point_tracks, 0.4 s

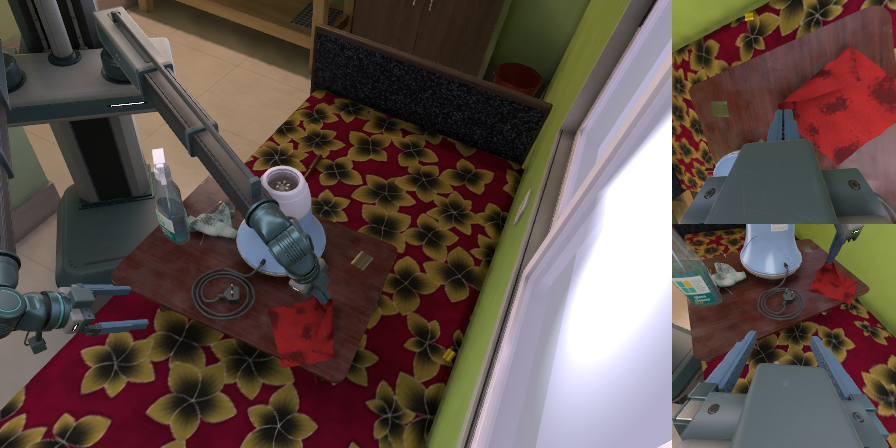R -409 167 989, 57 9 82, 58 66 -48, 80. L -28 168 1137, 25 52 82, -53 78 -33, 1. Camera 1245, 10 -65 -75
0: (70.9, 308.9, 0.891)
1: (122.0, 288.0, 1.013)
2: (140.8, 325.0, 0.965)
10: (307.2, 273.5, 1.038)
11: (320.2, 299.8, 1.133)
12: (325.2, 292.2, 1.140)

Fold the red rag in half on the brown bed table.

0: (71.0, 308.8, 0.891)
1: (122.0, 288.0, 1.013)
2: (140.9, 325.0, 0.965)
10: (311.1, 266.2, 1.044)
11: (327.5, 286.2, 1.145)
12: (331.5, 278.6, 1.150)
